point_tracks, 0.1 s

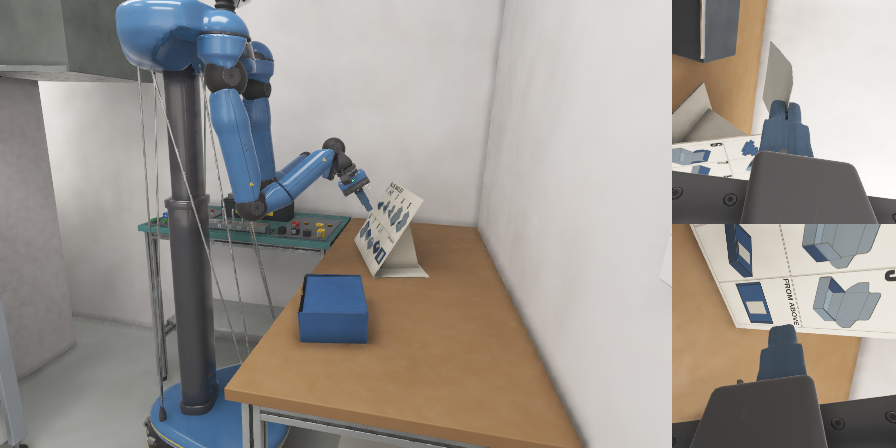R 108 -57 1358, 52 82 23, 85 -51 -9, 0. L 66 -223 1875, 93 34 -12, 30 -91 -29, 0. Base. Camera 507, 3 -97 -25
0: (349.1, 175.5, 1.330)
1: (364.8, 207.5, 1.359)
2: (369.9, 204.4, 1.357)
10: (325.2, 166.3, 1.889)
11: (350.0, 172.7, 1.872)
12: (348.6, 176.9, 1.878)
base: (0.000, 0.000, 0.000)

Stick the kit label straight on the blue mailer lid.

0: (349.2, 175.5, 1.330)
1: (364.8, 207.5, 1.359)
2: (370.0, 204.4, 1.357)
10: (323.0, 165.0, 1.889)
11: (347.7, 171.4, 1.872)
12: (346.4, 175.5, 1.878)
